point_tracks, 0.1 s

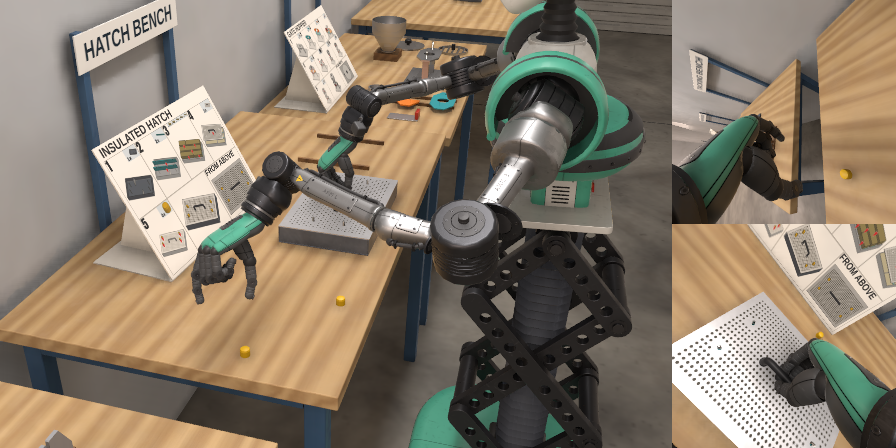R 17 -69 1724, 29 87 40, -96 25 16, 0, tips 16 41 124, 21 54 125, 4 46 122, -12 46 121, -28 50 109. L -183 115 1227, 3 99 12, 96 -6 29, 44, tips 15 -6 124, 15 -87 126, 6 -44 74, -10 -40 66, -21 -39 59. Base. Camera 831, 1 -88 -48
0: (327.2, 146.0, 1.676)
1: (346.6, 192.2, 1.722)
2: (338.3, 194.4, 1.725)
3: (0.016, 0.041, 0.124)
4: (0.021, 0.054, 0.125)
5: (0.004, 0.046, 0.122)
6: (-0.012, 0.046, 0.121)
7: (-0.028, 0.050, 0.109)
10: (220.4, 220.3, 1.212)
11: (243.1, 291.1, 1.236)
12: (204.0, 294.5, 1.218)
13: (0.015, -0.006, 0.124)
14: (0.015, -0.087, 0.126)
15: (0.006, -0.044, 0.074)
16: (-0.010, -0.040, 0.066)
17: (-0.021, -0.039, 0.059)
base: (0.000, 0.000, 0.000)

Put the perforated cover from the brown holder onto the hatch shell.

0: (327.3, 145.7, 1.675)
1: (346.8, 191.9, 1.722)
2: (338.3, 194.1, 1.725)
3: (0.015, 0.039, 0.123)
4: (0.021, 0.055, 0.125)
5: (0.004, 0.048, 0.122)
6: (-0.012, 0.049, 0.121)
7: (-0.028, 0.052, 0.109)
10: (220.5, 220.1, 1.212)
11: (243.1, 290.9, 1.236)
12: (204.2, 294.3, 1.218)
13: (0.015, -0.005, 0.124)
14: (0.015, -0.088, 0.126)
